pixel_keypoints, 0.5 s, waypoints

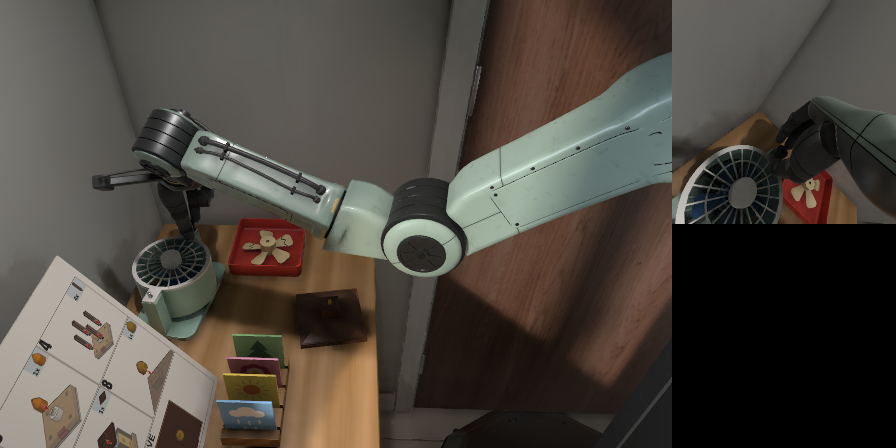R -259 -3 868, -1 76 65, -20 -63 75, 28, tips 19 32 149, 30 79 150, 8 80 150, -13 49 79. Base. Camera 1426, 0 -76 -65

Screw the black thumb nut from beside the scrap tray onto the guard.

R339410499361507504344486495t500500500i500500500m500500499r500500500 B501500500
